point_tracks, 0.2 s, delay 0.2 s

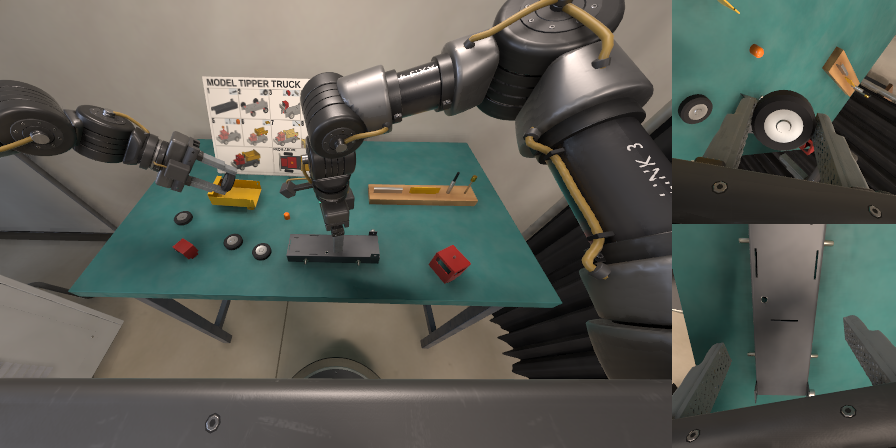R -8 13 539, 1 61 79, -23 -77 60, 96. L -261 -104 531, 71 25 66, 60 -71 -37, 49. Base. Head 0 52. Camera 535, 0 -62 -79
0: (330.3, 192.5, 0.444)
1: (337.2, 248.7, 0.504)
2: (326.4, 210.8, 0.574)
10: (163.4, 156.6, 0.452)
11: (231.0, 167.5, 0.518)
12: (218.9, 190.4, 0.544)
base: (0.000, 0.000, 0.000)
head: (0.002, 0.906)

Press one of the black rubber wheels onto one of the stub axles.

0: (330.8, 202.5, 0.467)
1: (331.7, 255.7, 0.526)
2: (331.5, 217.6, 0.598)
10: (155.1, 155.5, 0.458)
11: (222.2, 168.0, 0.507)
12: (215.0, 186.0, 0.540)
